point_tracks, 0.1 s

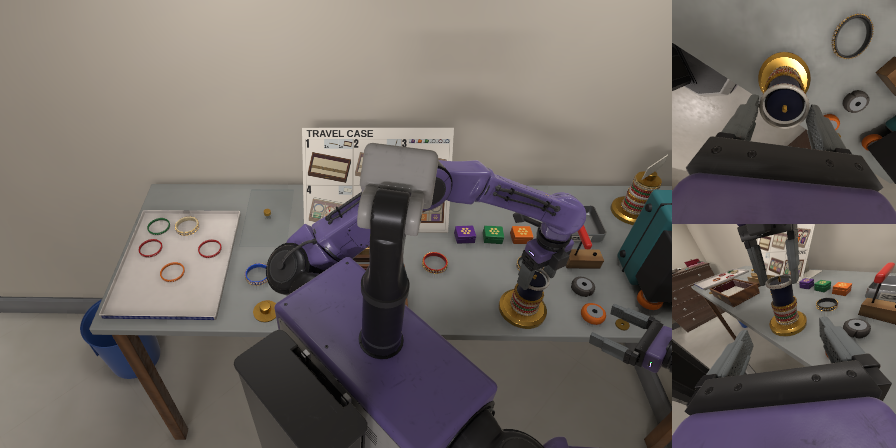R 598 223 1139, -69 -34 64, 71 -51 49, 94. L 471 124 1213, 2 70 72, 90 -32 29, 68. Base. Camera 1858, -2 -70 -71
0: (665.7, 351.1, 1.062)
1: (594.0, 340.3, 1.112)
2: (617.3, 308.8, 1.167)
10: (549.8, 241.2, 1.127)
11: (550.2, 269.2, 1.225)
12: (520.7, 282.1, 1.200)
base: (0.000, 0.000, 0.000)

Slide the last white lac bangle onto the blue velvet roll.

0: (665.6, 351.0, 1.062)
1: (593.9, 340.2, 1.111)
2: (617.3, 308.7, 1.167)
10: (548.1, 244.9, 1.137)
11: (548.5, 272.5, 1.235)
12: (519.6, 285.2, 1.210)
